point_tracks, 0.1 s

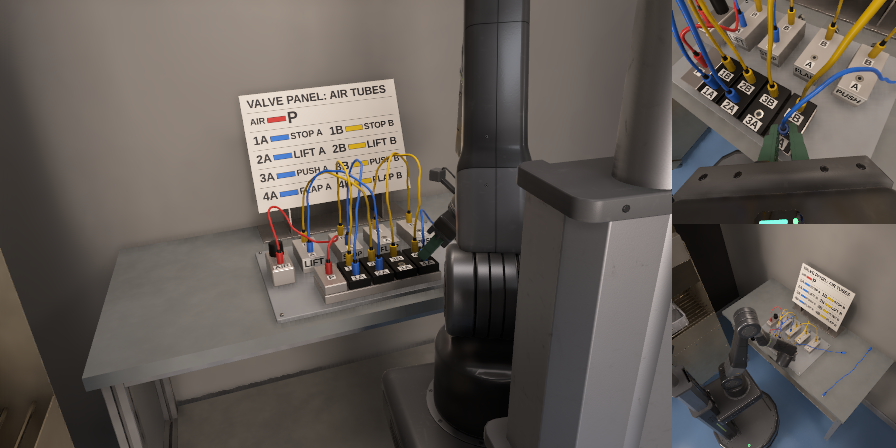R 188 57 1011, -43 63 65, 59 -35 73, 13. Base. Camera 523, -7 -92 -38
0: (460.4, 213.4, 0.933)
1: (422.2, 253.8, 0.999)
2: (429.6, 247.4, 1.023)
base: (0.000, 0.000, 0.000)

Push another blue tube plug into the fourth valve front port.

0: (460.2, 213.4, 0.933)
1: (423.7, 252.9, 1.003)
2: (428.1, 249.0, 1.018)
